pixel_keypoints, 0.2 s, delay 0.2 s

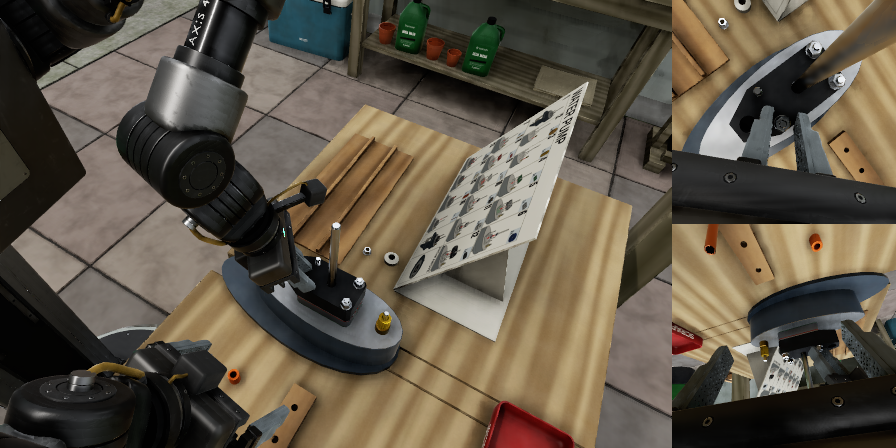R -110 175 465, 31 15 94, -80 -49 34, 110. L -46 75 610, 38 51 77, 19 77 -61, 22. Base. Camera 1468, 5 -63 -77

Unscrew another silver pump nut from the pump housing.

R325777501 L426499520464594499469558500 B500500500
